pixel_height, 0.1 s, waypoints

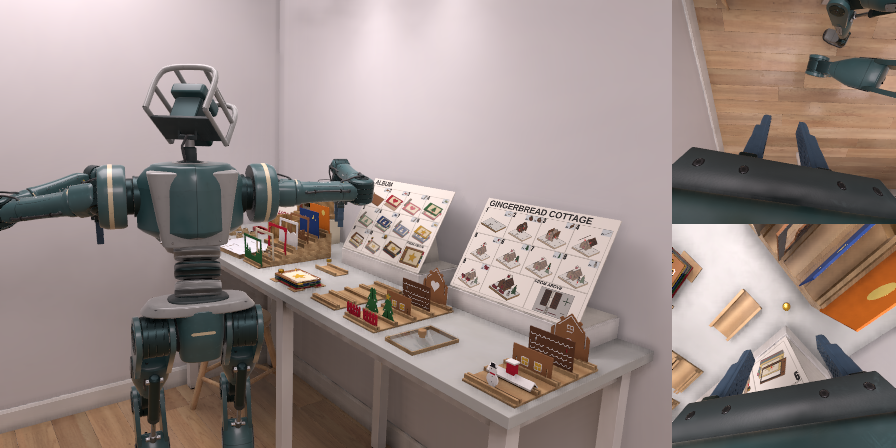R 22 408 2077, 0 100 1, -12 -1 99, 86. L -755 422 1745, 1 100 -1, 41 -1 -91, 36. Base. Camera 574, 1 20 98, 100 -3 0

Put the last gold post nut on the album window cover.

R335222161499476501500 L100238151500500500500 B500500500
